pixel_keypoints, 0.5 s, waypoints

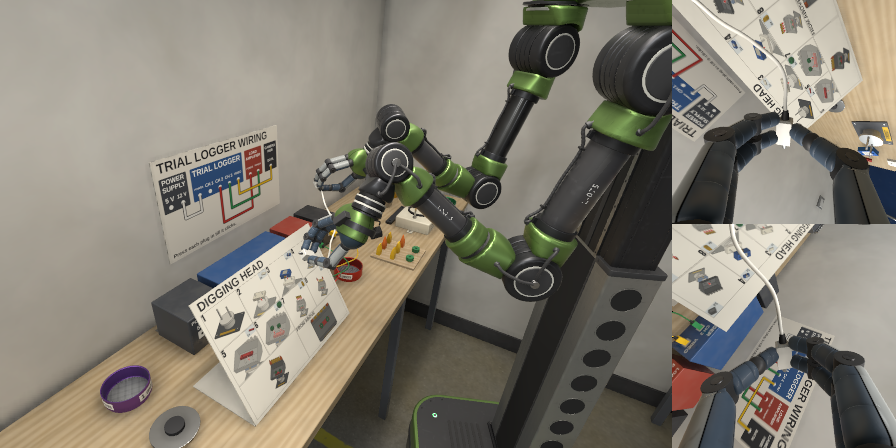R -35 -106 987, -88 47 2, -31 -55 -77, 10, tips 0 -14 144, 12 13 146, -12 13 145. L -48 58 763, -70 50 51, 18 82 -55, 10, tips 0 14 144, 12 -13 146, -12 -13 146. Base. Camera 766, 4 -88 -47

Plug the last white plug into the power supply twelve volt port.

R528405504489441499486433507t500518492i500484493m500485494 L520494504479544507477532500t500482492i500517492m500516493 B526508501
